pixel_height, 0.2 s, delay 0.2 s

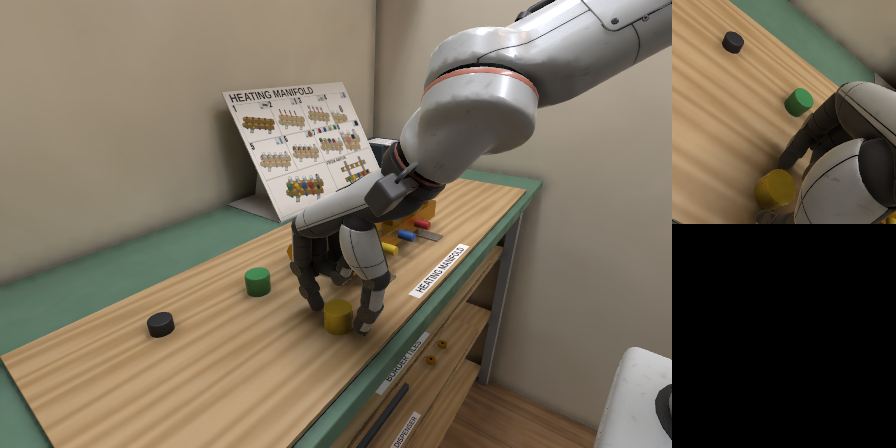R -2 286 380, 0 100 0, -78 0 63, 31, tips 21 30 176, 21 103 178, 9 62 105, -14 57 94, -31 56 84. Base. Camera 321, -1 41 91, 100 2 0

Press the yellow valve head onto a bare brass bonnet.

R337308035500500500484t500511500i500488500m500500500l500500500 B500500500
